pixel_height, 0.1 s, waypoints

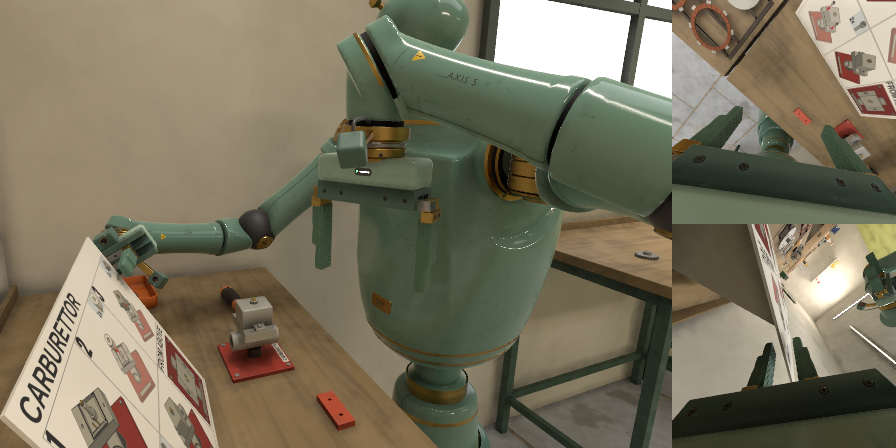R -315 235 626, 35 0 -94, 81 -49 31, 25. L 41 162 474, 0 100 0, -85 0 53, 110. Base. Camera 444, 1 23 97, 100 -3 0

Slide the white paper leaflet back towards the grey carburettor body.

R113274209500500500501 L368266282500500501500 B500500500
